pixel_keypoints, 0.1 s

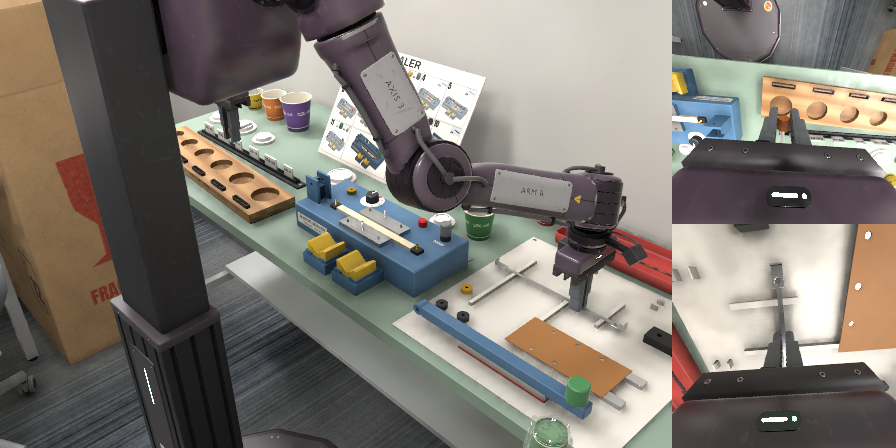R 422 135 1197, 6 85 52, -77 37 -52, 5. L -222 -191 1464, 6 85 52, -64 -37 68, 17. Base. Camera 779, -6 -85 -52

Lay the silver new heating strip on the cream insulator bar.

R748527499742610498736617500 L388284500393364496398367504 B500500500
